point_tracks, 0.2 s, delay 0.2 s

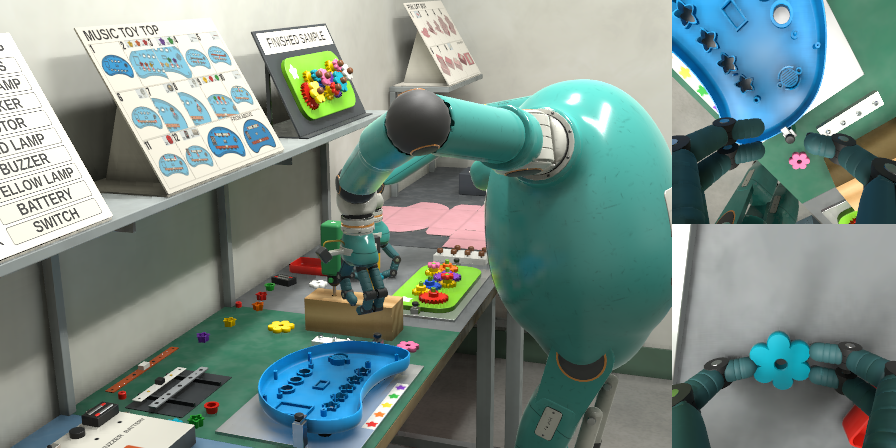R 87 133 2169, 3 97 25, -100 4 -2, 44, tips 0 -32 130, 12 29 130, -12 28 130. L 43 155 1620, 3 97 25, -46 -21 86, 33, tips 0 26 129, 12 -24 131, -12 -24 131. Base. Camera 677, -3 -97 -25
0: (369.7, 230.2, 2.140)
1: (384.0, 277.4, 2.170)
2: (357.8, 278.5, 2.169)
3: (0.000, -0.032, 0.130)
4: (0.012, 0.029, 0.130)
5: (-0.012, 0.028, 0.130)
10: (357.2, 244.8, 1.589)
11: (351.8, 304.1, 1.642)
12: (365.8, 312.7, 1.597)
13: (0.000, 0.026, 0.129)
14: (0.012, -0.024, 0.131)
15: (-0.012, -0.024, 0.131)
base: (0.000, 0.000, 0.000)

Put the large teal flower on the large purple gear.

0: (378.4, 220.2, 2.124)
1: (389.4, 267.9, 2.155)
2: (369.2, 268.9, 2.152)
3: (0.000, -0.027, 0.128)
4: (0.012, 0.024, 0.129)
5: (-0.012, 0.024, 0.129)
10: (357.1, 244.7, 1.589)
11: (351.7, 304.1, 1.643)
12: (365.8, 312.6, 1.597)
13: (0.000, 0.025, 0.129)
14: (0.012, -0.023, 0.131)
